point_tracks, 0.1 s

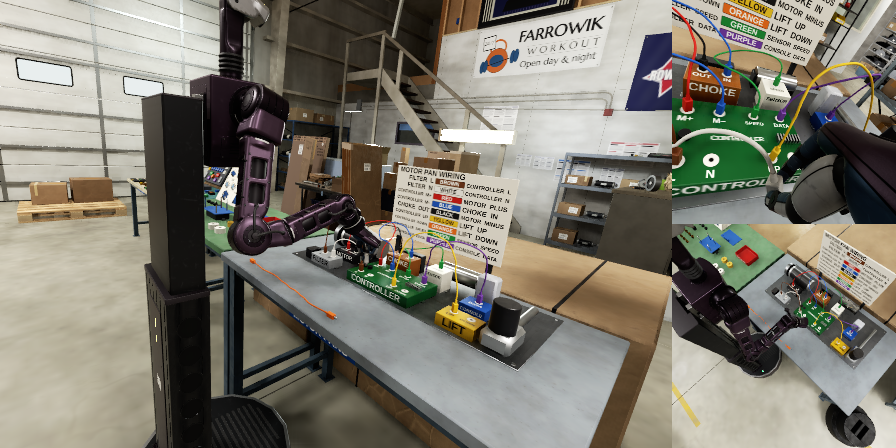R 93 101 987, -9 87 49, 99 6 9, 2, tips 13 30 104, 13 50 105, 6 38 53, -9 36 47, -18 35 43. Base. Camera 463, 8 -97 -24
0: (371.2, 221.8, 0.928)
1: (361.9, 255.7, 0.986)
2: (368.8, 256.0, 0.988)
3: (0.013, 0.030, 0.104)
4: (0.013, 0.050, 0.105)
5: (0.006, 0.038, 0.053)
6: (-0.009, 0.036, 0.047)
7: (-0.018, 0.035, 0.043)
base: (0.000, 0.000, 0.000)

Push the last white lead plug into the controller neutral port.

0: (369.5, 219.8, 0.934)
1: (360.7, 249.6, 1.008)
2: (367.0, 250.1, 1.009)
3: (0.014, 0.042, 0.100)
4: (0.015, 0.037, 0.100)
